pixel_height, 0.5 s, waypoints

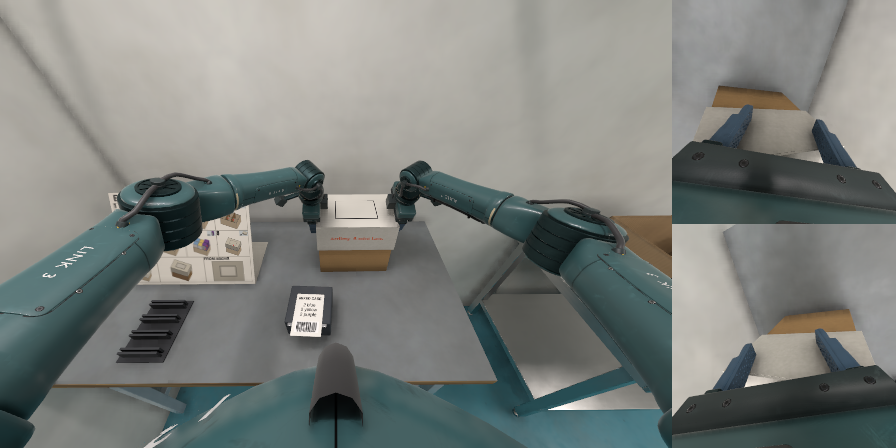R 191 472 560, -2 93 37, 2 37 -93, 82. L -70 468 555, -2 93 37, -2 -37 93, 82. Base. Head 0 42. Camera 648, 0 67 74, 100 0 0

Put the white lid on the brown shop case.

R391219161500499500499 L314220165500500500499 B500500500 E501500
